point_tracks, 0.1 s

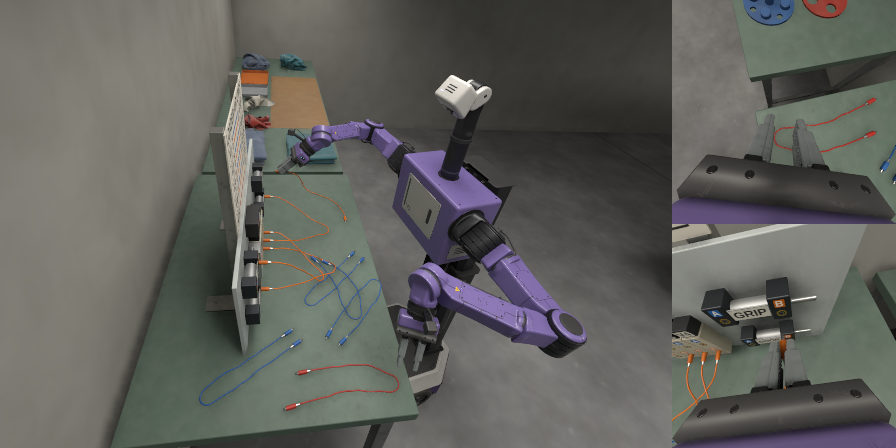R -219 -221 1387, -78 55 28, -18 -64 75, 10. L 177 341 853, -21 97 14, -96 -23 15, 28. Base. Camera 954, 8 -77 -64
0: (303.1, 149.7, 1.353)
1: (280.8, 169.9, 1.376)
2: (280.3, 166.0, 1.399)
10: (418.4, 315.7, 0.837)
11: (397.1, 358.2, 0.857)
12: (416.4, 363.8, 0.850)
base: (0.000, 0.000, 0.000)

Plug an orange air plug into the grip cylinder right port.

0: (296.7, 150.7, 1.348)
1: (274.2, 169.9, 1.377)
2: (274.1, 167.3, 1.393)
10: (418.3, 315.9, 0.837)
11: (397.0, 358.3, 0.857)
12: (416.3, 363.9, 0.850)
